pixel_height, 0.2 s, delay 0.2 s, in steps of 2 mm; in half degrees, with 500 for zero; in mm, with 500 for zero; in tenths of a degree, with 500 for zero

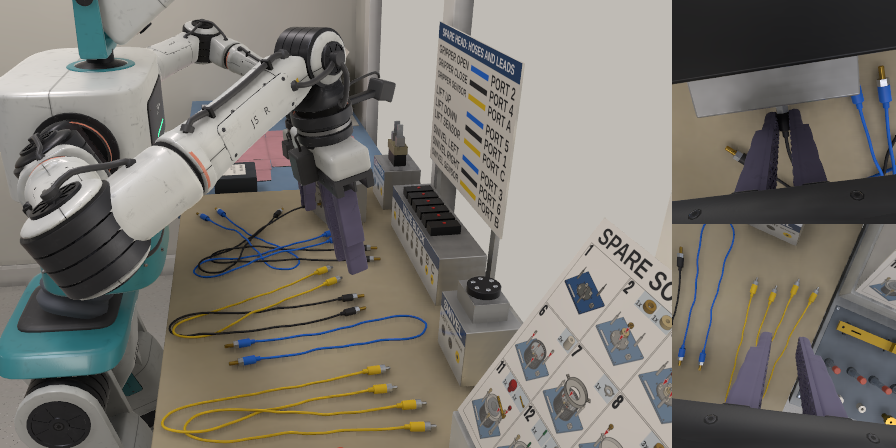R 21 394 730, 19 98 8, 39 0 -92, 27. L -60 609 1383, 7 100 3, 43 0 -90, 12. Base. Camera 1497, 0 43 90, 100 -1 0

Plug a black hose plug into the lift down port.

R350255551 L310202444500500499488 B500500500
